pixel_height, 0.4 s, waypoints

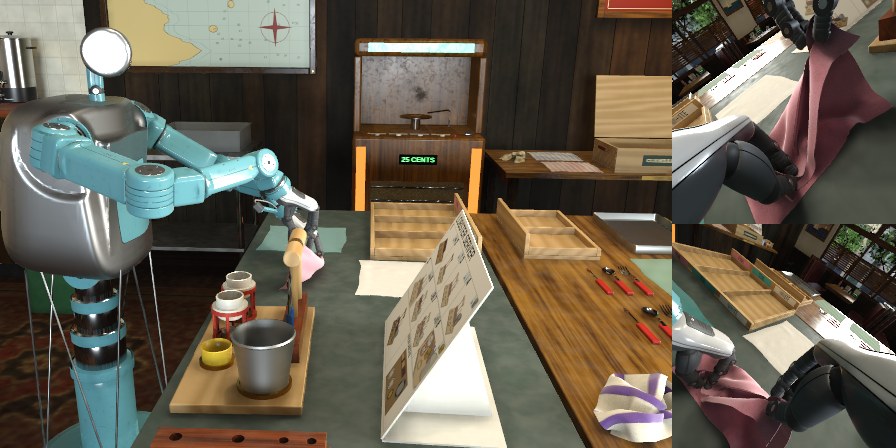R -82 469 1484, -4 98 19, 98 0 20, 2, tips 16 33 124, 20 53 125, 4 47 126. L -89 584 1596, -7 98 -18, -95 -1 32, 5, tips 12 -39 123, 20 -50 125, 4 -68 124. Base. Camera 601, 0 28 96, 100 -1 0

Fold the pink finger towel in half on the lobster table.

R298228145497503498498t501512496i500493497m501495497 L300253041502499499495t505487496i500511496m500499500
